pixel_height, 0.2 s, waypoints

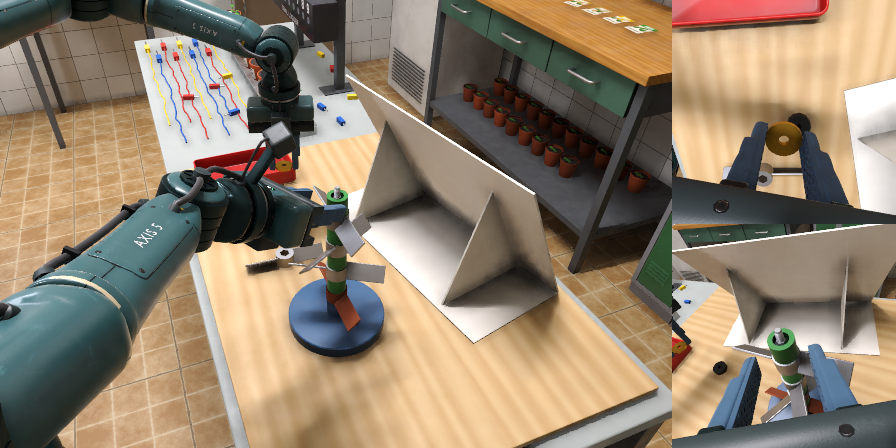R -19 396 522, 56 47 68, 78 0 -63, 44. L -93 520 816, -1 100 0, 100 1 8, 31. Camera 656, 0 63 77, 100 0 0

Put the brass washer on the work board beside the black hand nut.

R331198253498500502500 L282173092501494499470
